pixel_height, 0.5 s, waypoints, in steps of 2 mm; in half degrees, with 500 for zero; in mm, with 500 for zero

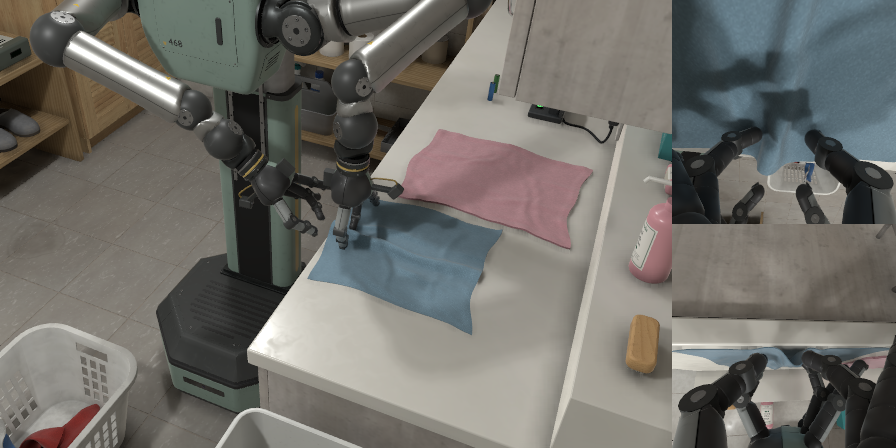R -16 834 1066, 74 64 -21, 24 4 97, 33, tips 0 -26 145, 23 101 131, 0 25 146, -23 99 133. L 51 842 1043, -1 100 -1, -35 -2 -94, 40, tips 0 29 145, 23 -103 129, 0 -29 146, -23 -101 131. Camera 1759, 2 62 79, 100 -3 0

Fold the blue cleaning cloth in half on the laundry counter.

R313220462500500500501t500500500i500503497m500500501r500504496 L347233457499500500488t500493500i500499499m500505501r500498498
